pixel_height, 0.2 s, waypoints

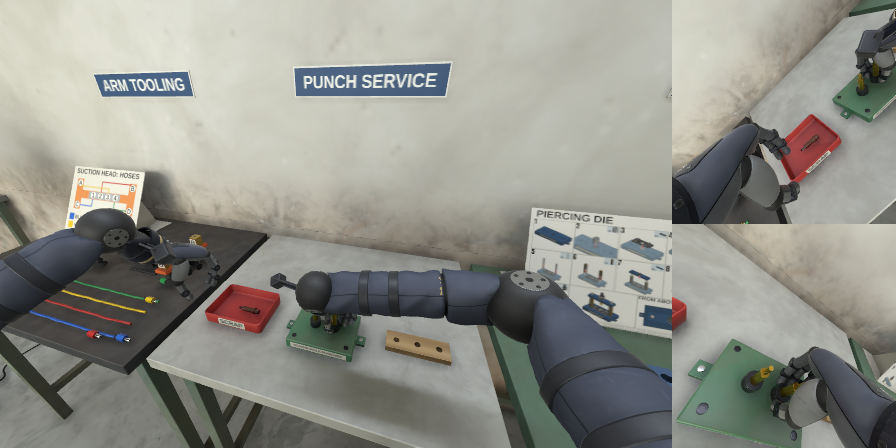R -6 503 433, -1 100 -1, 43 1 90, 22, tips 15 27 124, 21 64 125, 4 64 125, -13 58 122, -28 59 109. L -311 385 433, 0 100 0, -43 0 -90, 40, tips 15 -19 124, 24 -74 125, 6 -75 126, -10 -40 66, -21 -39 60. Base. Camera 549, 0 46 89, 100 0 0

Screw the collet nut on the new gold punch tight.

R333322046500550499483t502515496i499492498m500495499r500500500l500501500 L200286164500500500499t500500500i500500500m500500500r500499499l500500500 B500500500
